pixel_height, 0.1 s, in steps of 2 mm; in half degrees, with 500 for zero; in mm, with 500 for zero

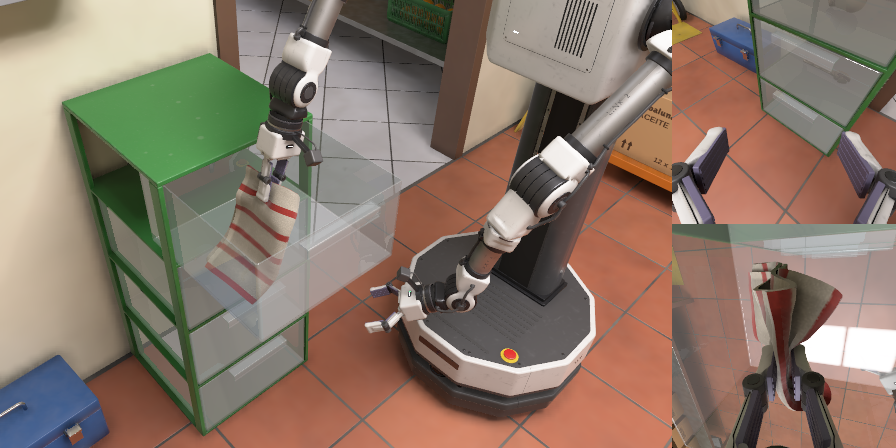R -100 734 945, -22 96 -19, 69 29 67, 12. L 122 1082 957, -88 45 13, 15 0 99, 96. Camera 1580, 3 65 76, 100 -4 0

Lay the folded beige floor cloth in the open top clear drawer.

R280193412502501497495 L368309249
